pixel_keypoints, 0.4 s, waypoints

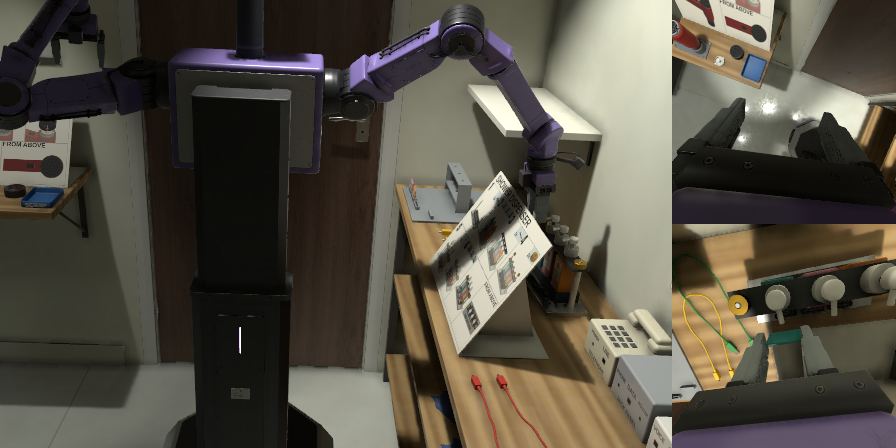R 497 -26 1703, 6 90 43, 7 42 -90, 43. L -650 -418 1749, -20 64 74, 97 2 24, 94. Base. Camera 828, 5 -91 -41

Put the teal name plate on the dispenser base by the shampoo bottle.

R695457517688515514695529520 L241193500 B500500500
